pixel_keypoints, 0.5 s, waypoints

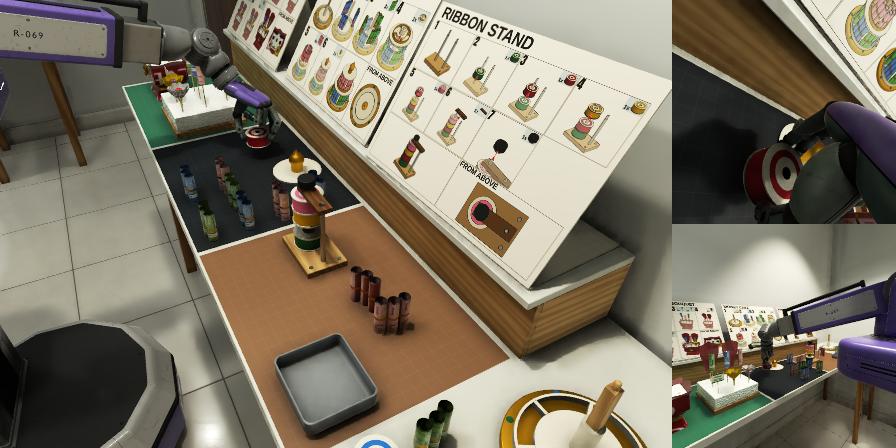R -188 -215 1191, 0 91 41, 100 0 -1, 51, tips 15 14 122, 24 81 123, 6 79 123, -8 29 64, -17 31 56. Base. Camera 616, 0 -79 -61

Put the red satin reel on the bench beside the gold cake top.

R420311519412386518434386519t501513498i499495500m500492499r500500499l501500501 B500500500
